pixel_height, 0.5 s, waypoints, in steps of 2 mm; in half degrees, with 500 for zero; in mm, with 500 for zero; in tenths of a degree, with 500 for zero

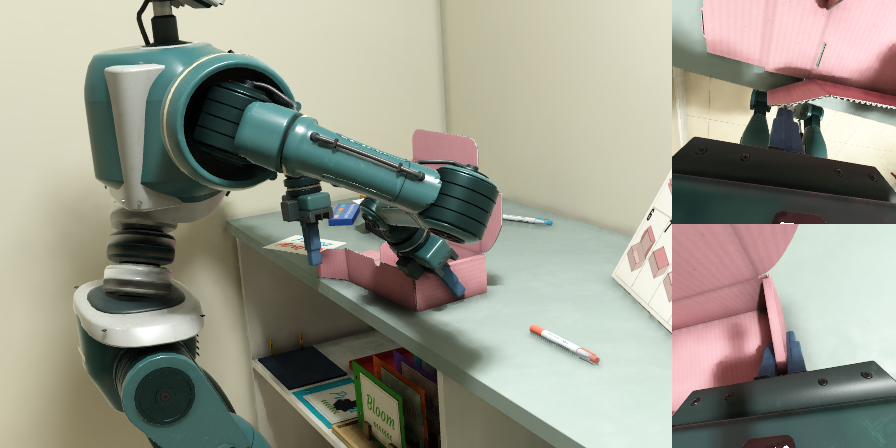R 157 514 1499, 53 79 30, 50 0 -87, 9. L -78 490 1653, 7 99 -12, 49 -14 -86, 0. Base. Camera 1338, -2 25 97, 100 8 0

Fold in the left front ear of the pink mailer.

R453288411500500499491 L320254424 B500500500
